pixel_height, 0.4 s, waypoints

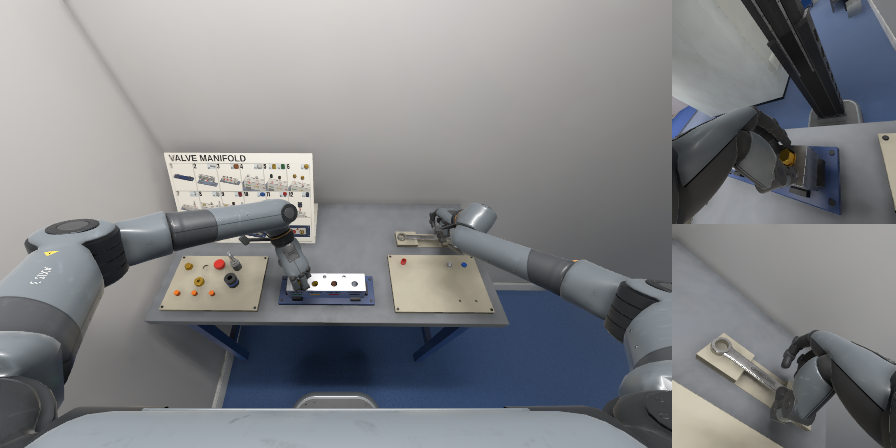R 350 691 512, 0 100 -1, 0 1 100, 16, tips 18 24 107, 26 69 109, 6 44 75, -13 40 66. L -122 680 326, 0 100 0, -59 0 81, 31, tips 17 -23 123, 26 -70 125, 6 -70 124, -13 -40 66. Base. Head 0 52. Camera 752, 0 78 62, 100 0 0

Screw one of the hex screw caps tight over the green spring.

R436231062500500500499t500500500i500500500m500500500r500500499 L294280073501400500501t500500500i500500500m500500500r500500500 B500500500 E500500
